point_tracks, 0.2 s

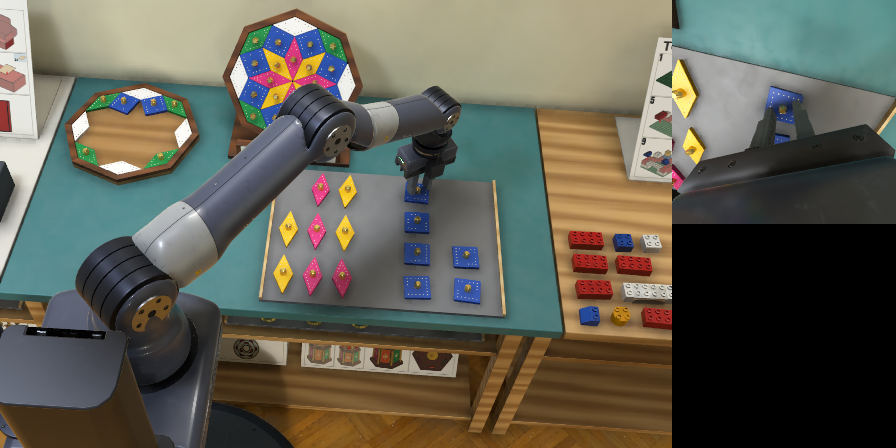R 170 -79 1663, -6 57 82, 90 -32 29, 26. Base. Camera 1296, 4 -61 -79
0: (427.3, 146.1, 1.565)
1: (408.5, 187.8, 1.656)
2: (428.1, 180.9, 1.669)
base: (0.000, 0.000, 0.000)

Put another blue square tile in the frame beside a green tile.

0: (426.6, 148.4, 1.570)
1: (407.8, 189.8, 1.662)
2: (427.4, 182.9, 1.675)
